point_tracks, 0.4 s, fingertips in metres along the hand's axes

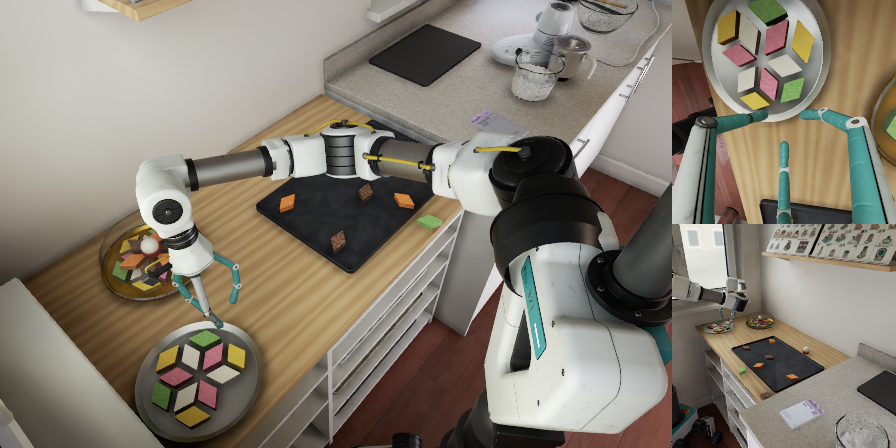R -241 177 961, 15 74 66, -24 -62 75, 56, tips 0 -35 199, 30 17 199, -29 17 199. Base. Camera 915, 0 -67 -74
0: (197.7, 269.6, 0.882)
1: (218.5, 323.6, 0.932)
2: (216.5, 295.7, 0.989)
3 thumb: (0.000, -0.035, 0.199)
4 index: (0.030, 0.017, 0.199)
5 middle: (-0.029, 0.017, 0.199)
base: (0.000, 0.000, 0.000)

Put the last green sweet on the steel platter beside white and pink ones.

0: (227.9, 256.7, 0.903)
1: (239.0, 310.8, 0.955)
2: (248.8, 282.1, 1.010)
3 thumb: (0.000, -0.034, 0.199)
5 middle: (-0.029, 0.018, 0.199)
